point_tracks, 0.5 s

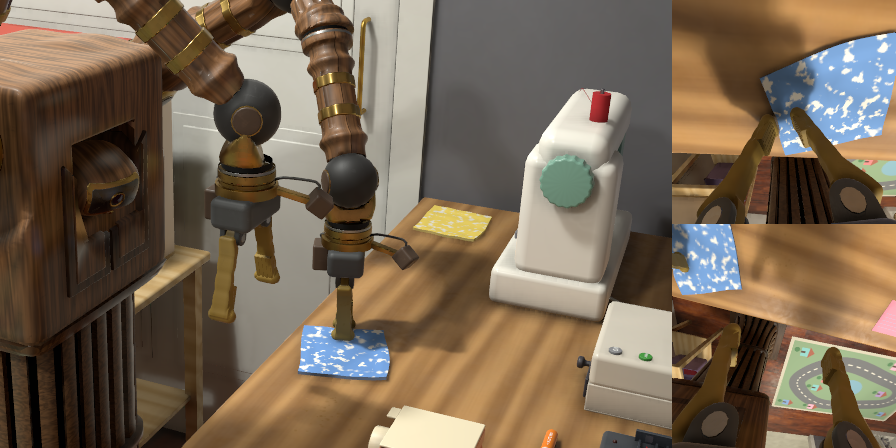R -103 77 1129, -4 93 36, -37 32 -87, 100. L 11 138 1361, -4 93 36, -6 35 -93, 18. Camera 636, 4 -93 -36
0: (245.7, 190.9, 1.086)
1: (267.1, 271.0, 1.181)
2: (220.0, 310.9, 1.077)
10: (346.3, 242.8, 1.318)
11: (342.1, 329.8, 1.343)
12: (343.5, 317.4, 1.379)

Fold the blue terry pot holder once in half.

0: (246.5, 190.8, 1.086)
1: (268.0, 270.9, 1.181)
2: (220.9, 310.9, 1.077)
10: (346.0, 249.4, 1.311)
11: (341.7, 334.1, 1.343)
12: (342.6, 326.0, 1.366)
